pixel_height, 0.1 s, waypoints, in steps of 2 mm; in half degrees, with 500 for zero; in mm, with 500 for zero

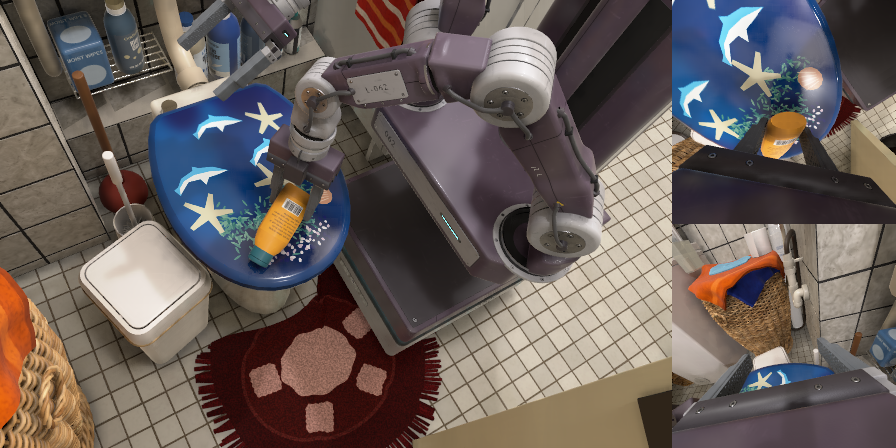R -104 700 611, -70 50 -51, -56 6 83, 110. L 52 858 461, -9 98 -18, 90 0 -44, 55. Camera 1361, 13 89 44, 99 -15 0

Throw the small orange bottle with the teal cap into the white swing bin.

R204065330500500500500 L286200259513489495491
